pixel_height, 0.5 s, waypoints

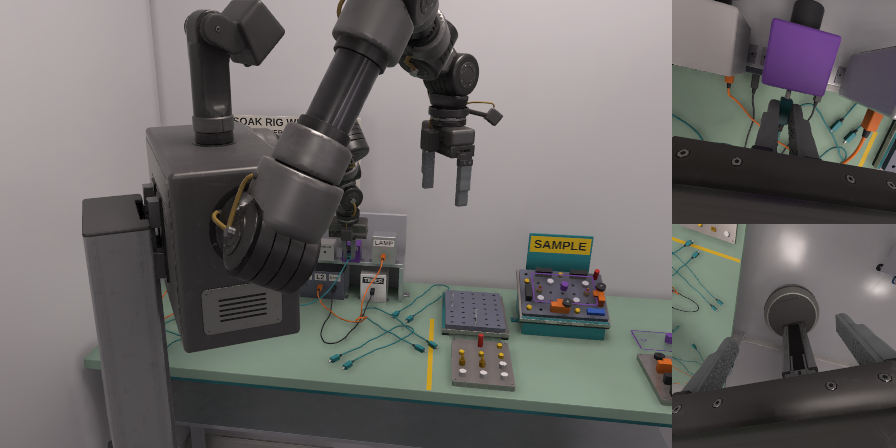R 197 324 1106, 0 100 0, 35 0 -94, 110. L 39 715 1754, 4 97 22, 99 0 -16, 12. Base. Camera 883, 0 33 94, 100 0 0

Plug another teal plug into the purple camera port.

R443189559 L349252168500500500488 B500500500
